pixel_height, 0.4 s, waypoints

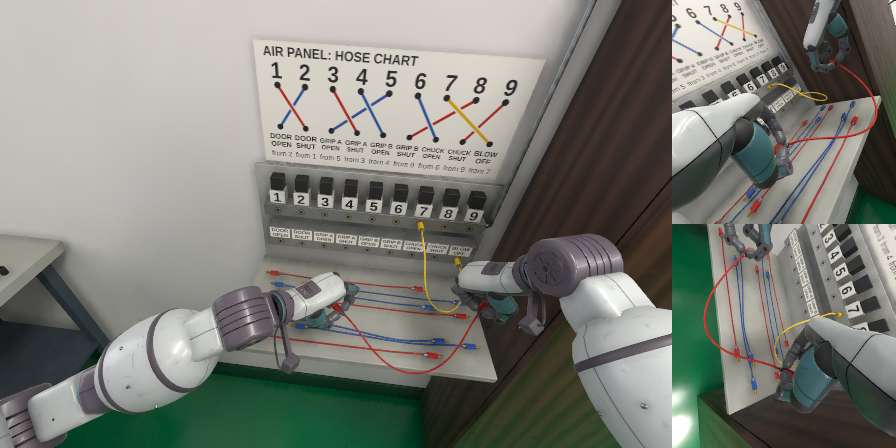R 331 537 391, 32 95 6, -61 16 77, 0, tips 24 45 133, 27 72 135, 9 56 78. L 36 584 415, 35 89 29, -63 45 -63, 0, tips 25 -45 133, 28 -71 135, 9 -56 78. Base. Camera 708, 3 63 78, 100 -4 0

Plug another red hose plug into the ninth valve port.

R485284210486460483501t501508496i502492495m500500501 L375301126518539466501t500492496i501509495m500500501 B500500500
